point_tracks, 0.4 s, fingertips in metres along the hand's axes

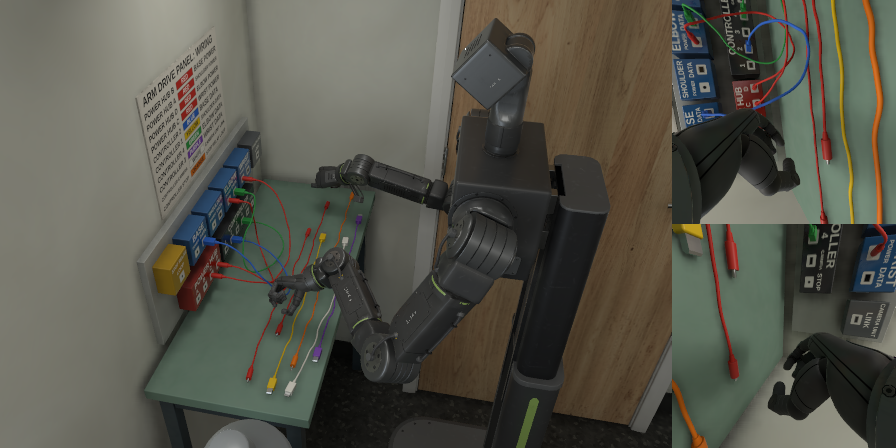R -29 -117 1892, -3 11 99, -100 3 -3, 10, tips 15 23 90, 15 56 91, 6 36 62, -8 34 55, -18 32 50. L -143 211 1487, -51 86 -1, 72 42 -56, 10, tips 14 -23 91, 14 -56 92, 5 -36 62, -9 -34 55, -18 -33 50. Base. Camera 1975, 0 -80 -60
0: (326.0, 178.0, 1.773)
1: (330.4, 185.0, 1.892)
2: (320.7, 185.3, 1.891)
3 thumb: (0.015, 0.023, 0.090)
4 index: (0.015, 0.056, 0.091)
5 middle: (0.006, 0.036, 0.062)
6 ring: (-0.008, 0.034, 0.055)
7 little: (-0.018, 0.032, 0.050)
10: (301.4, 267.3, 1.488)
11: (280.2, 313.1, 1.479)
12: (272.0, 306.9, 1.496)
13 thumb: (0.014, -0.023, 0.091)
14 index: (0.014, -0.056, 0.092)
15 middle: (0.005, -0.036, 0.062)
16 ring: (-0.009, -0.034, 0.055)
17 little: (-0.018, -0.033, 0.050)
base: (0.000, 0.000, 0.000)

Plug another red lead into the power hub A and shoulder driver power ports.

0: (324.7, 186.7, 1.800)
1: (330.3, 193.2, 1.919)
2: (320.7, 193.2, 1.919)
3 thumb: (0.014, 0.023, 0.091)
4 index: (0.014, 0.055, 0.092)
6 ring: (-0.008, 0.034, 0.054)
10: (299.0, 273.0, 1.498)
11: (280.0, 319.5, 1.486)
12: (271.3, 313.8, 1.502)
14 index: (0.015, -0.055, 0.091)
